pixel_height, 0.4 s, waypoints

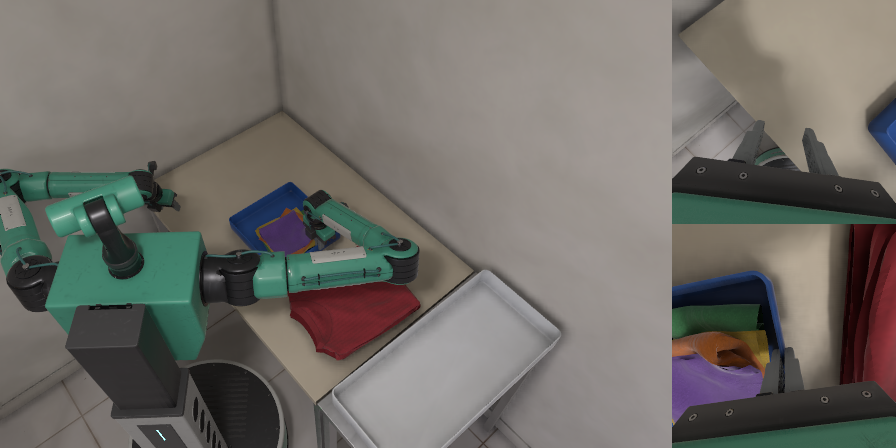R -57 1500 1081, 0 100 0, 64 0 -76, 4. L -566 1438 1195, 12 93 35, 98 -6 -18, 50. Base. Camera 1543, 0 79 61, 100 0 0

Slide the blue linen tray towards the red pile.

R319244043500500500516 L168206105 B500500500
